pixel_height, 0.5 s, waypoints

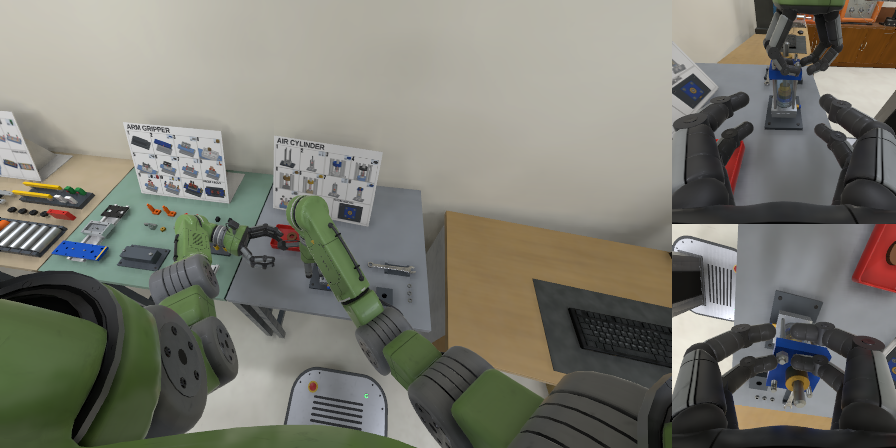R -63 680 339, 0 100 0, -11 0 99, 12, tips 18 -15 131, 18 14 130, -18 14 131, -18 -15 130. L -192 669 387, 96 26 -14, -14 0 -99, 72, tips 18 44 147, 18 -44 147, -18 -43 147, -18 44 146. Base. Camera 829, 0 81 59, 100 0 0

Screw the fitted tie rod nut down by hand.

R315265149500461500503t500499500i500502501m500501500r500500500 L274248159500500500499t500500500i500500500m500500500r500500501 B500500500
